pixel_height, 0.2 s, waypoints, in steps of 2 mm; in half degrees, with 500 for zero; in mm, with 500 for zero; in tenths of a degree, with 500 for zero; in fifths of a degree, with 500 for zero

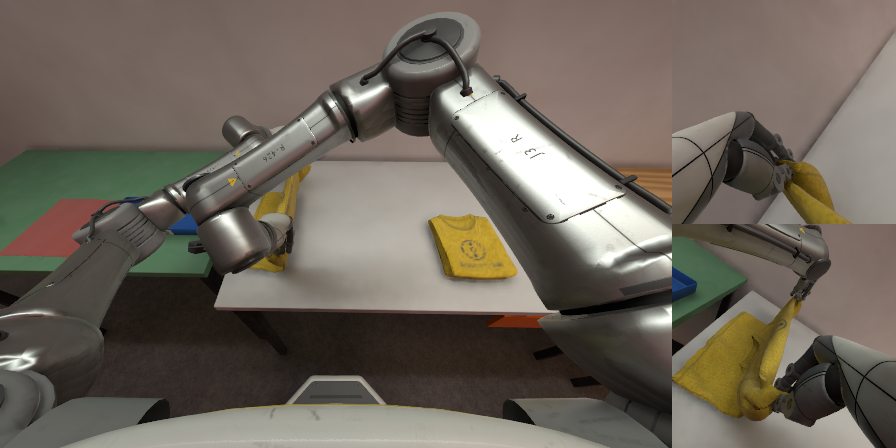R -141 470 311, 0 100 6, 16 -6 99, 0, tips 18 45 134, 27 58 137, 5 47 133, -11 51 132. L -139 469 699, 18 94 29, -50 35 -79, 0, tips 20 -57 129, 28 -62 136, 6 -57 134, -11 -53 131. Base. Head 0 50. Camera 1450, 0 77 64, 100 0 0

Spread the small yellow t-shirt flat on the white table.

R287252480500501500501t506540476i491471485m500491494r500500500 L302160480500500500500t502475484i492526488m500511494 B499500500
